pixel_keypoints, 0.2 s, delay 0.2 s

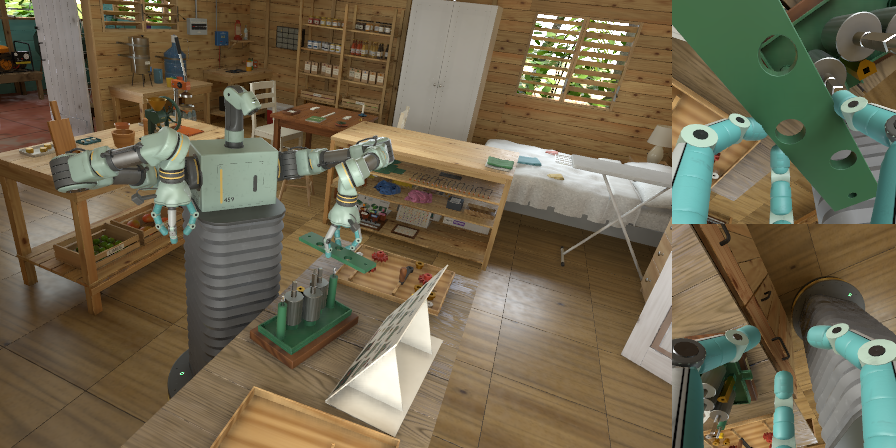R -426 23 1195, -10 90 43, -22 -44 87, 46, tips 0 -31 147, 27 16 147, -27 15 146. L 13 74 1365, -11 90 42, -67 24 -70, 48, tips 0 51 146, 12 -17 143, -19 -15 143. Base. Camera 910, 10 -90 -43

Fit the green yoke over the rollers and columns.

R337449500338521497340502503t500500500i500500500m500501500 L502480475489536487504534466t500457486i501530491m501526492 B500500500
